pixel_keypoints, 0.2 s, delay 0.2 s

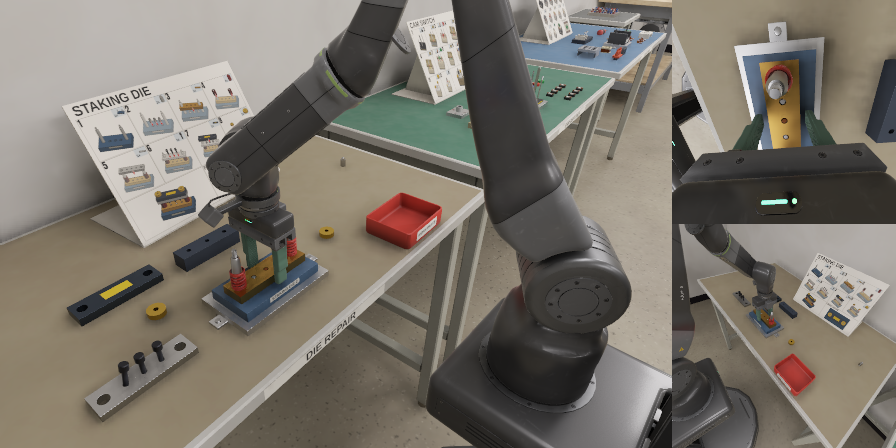R -121 75 793, 1 84 54, -77 -34 54, 60. Base. Camera 544, 0 -84 -54

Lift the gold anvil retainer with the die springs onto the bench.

R423478502438574516422560489 B500500500
